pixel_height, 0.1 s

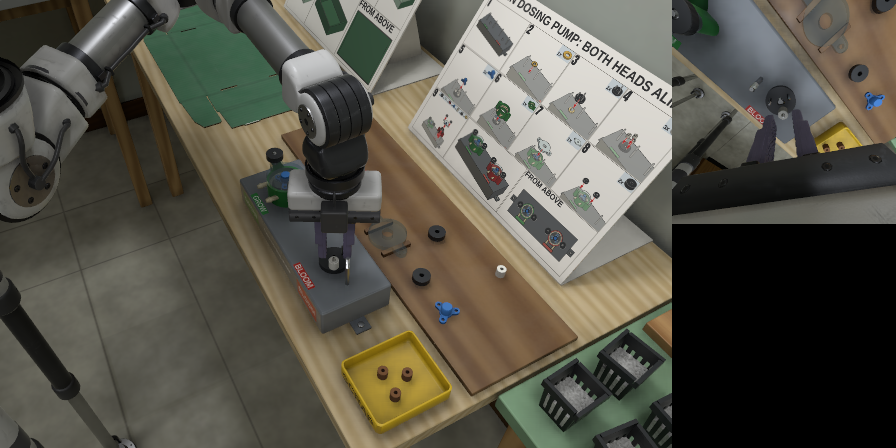R 0 604 517, 0 100 0, 100 0 -2, 22. Base. Camera 706, 0 73 68, 100 0 0

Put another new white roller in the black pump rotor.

R350229134500508500506 B500500500
